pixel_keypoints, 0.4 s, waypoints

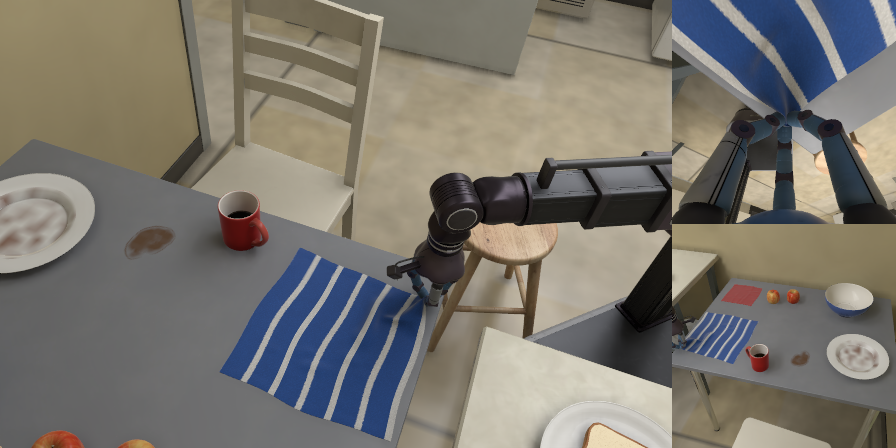R 173 134 1078, -5 68 74, 12 -73 68, 2, tips 0 -6 148, 9 7 147, -8 5 148. Camera 897, 5 -68 -73

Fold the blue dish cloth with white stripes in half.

R605537490593609489593591493t500516491i481488488m520488487
